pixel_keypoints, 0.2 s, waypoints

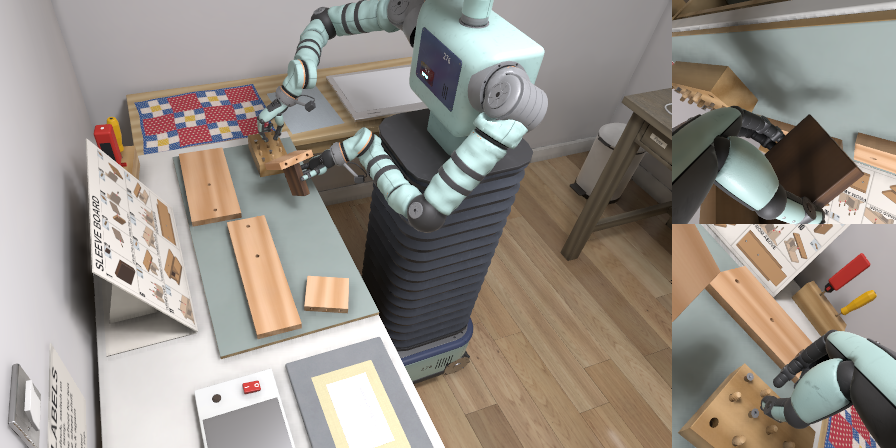R -185 -245 1491, -4 71 70, -94 21 -27, 5, tips 13 27 104, 14 52 105, 5 37 62. L -106 -123 1401, -76 48 -43, 53 9 -84, 64, tips 12 2 104, 17 -74 105, 3 -75 105. Base. Camera 1867, 5 -71 -70

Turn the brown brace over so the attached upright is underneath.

R432319502438373501432374503t500507498i501492498m500500499 L495403498466429501456434494t502461496i500526496m501514497 B500500500
